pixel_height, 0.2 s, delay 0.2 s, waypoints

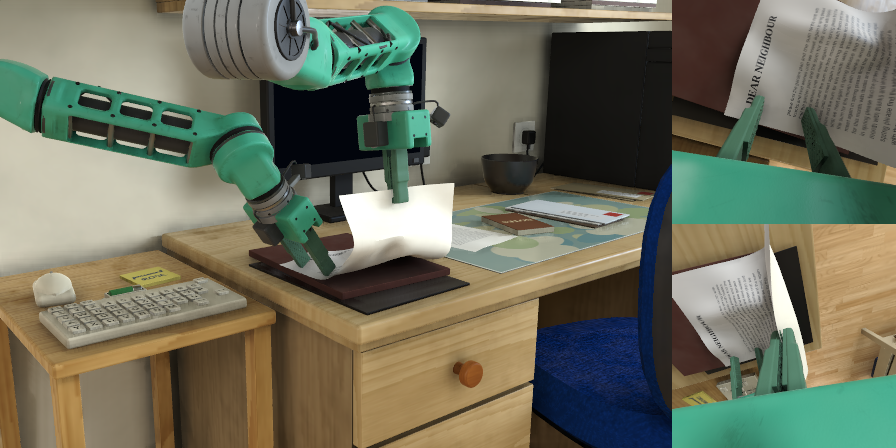R 93 235 1081, 8 99 -11, 61 -14 -78, 1. L -31 336 1112, 43 82 39, 67 0 -74, 50. Base. Camera 360, 0 23 97, 100 0 0

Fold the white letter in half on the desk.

R385206120479500485499 L314267020500501501501 B500500500
